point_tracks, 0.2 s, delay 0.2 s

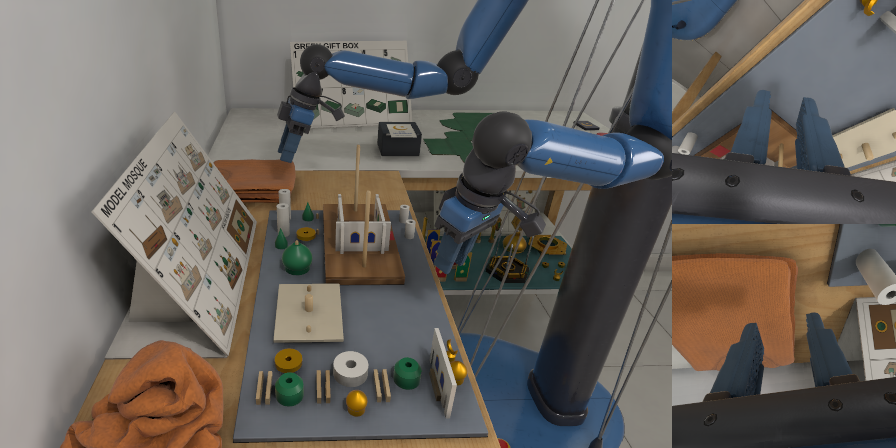R -121 -171 1170, -35 84 41, 21 50 -84, 40. L 187 57 791, -16 76 63, -76 32 -57, 26. Base. Camera 574, 2 -86 -51
0: (300.9, 105.0, 1.121)
1: (283.3, 147.3, 1.195)
2: (286.4, 156.6, 1.145)
10: (474.7, 200.0, 0.715)
11: (440.8, 263.4, 0.778)
12: (458.3, 253.3, 0.804)
base: (0.000, 0.000, 0.000)

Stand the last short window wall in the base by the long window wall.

0: (300.8, 105.0, 1.121)
1: (283.3, 147.4, 1.195)
2: (286.3, 156.7, 1.145)
10: (473.0, 230.5, 0.663)
11: (439.0, 294.0, 0.730)
12: (463.8, 286.9, 0.747)
